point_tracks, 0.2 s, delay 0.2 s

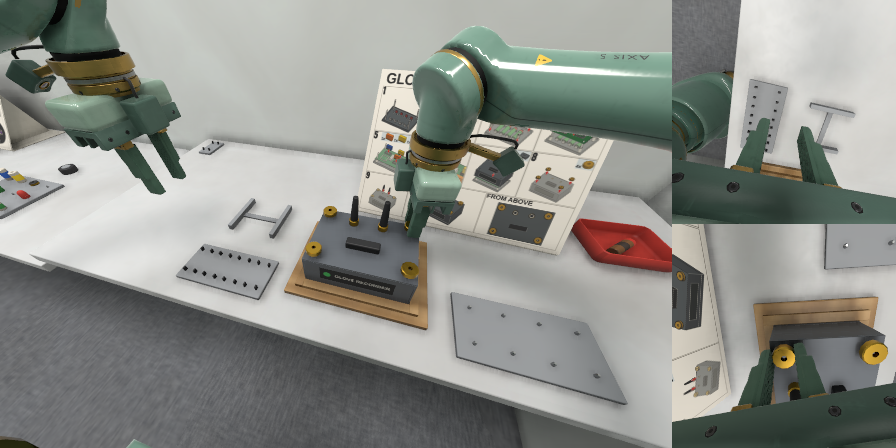R 132 -1 384, 2 70 71, -10 71 -70, 24. L -261 -70 343, 0 71 70, 27 -68 69, 32. Base. Camera 1183, 0 -71 -70
0: (432.3, 159.1, 0.299)
1: (410.6, 214.0, 0.400)
2: (414.1, 231.9, 0.369)
10: (109.2, 88.1, 0.259)
11: (177.4, 168.4, 0.361)
12: (150.5, 186.7, 0.326)
base: (0.000, 0.000, 0.000)

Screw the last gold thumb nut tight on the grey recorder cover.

0: (433.1, 159.1, 0.300)
1: (410.1, 211.5, 0.405)
2: (414.7, 234.8, 0.365)
10: (108.9, 88.0, 0.259)
11: (177.3, 168.3, 0.361)
12: (150.3, 186.7, 0.325)
